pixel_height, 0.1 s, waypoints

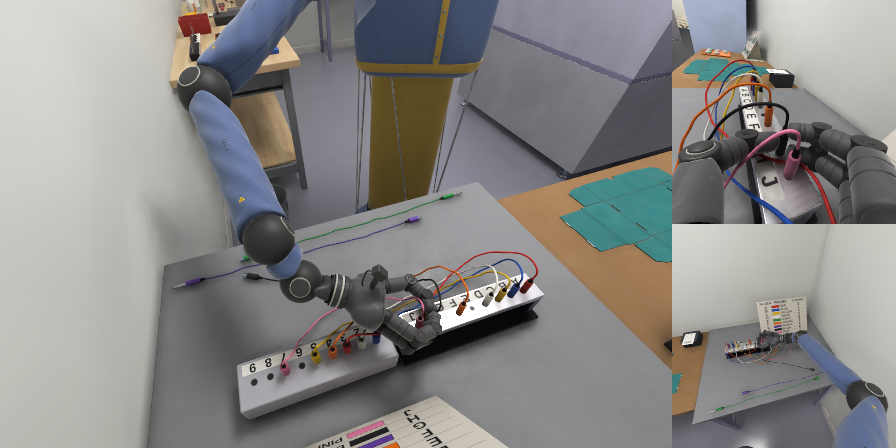R 159 548 259, 94 31 -13, -11 -10 -99, 7, tips 0 -17 159, 15 12 157, -15 14 160. Base. Camera 652, -4 73 68, 100 5 0

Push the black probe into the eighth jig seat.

R434316103500500499516t500492500i500511503m500510500 B500500500
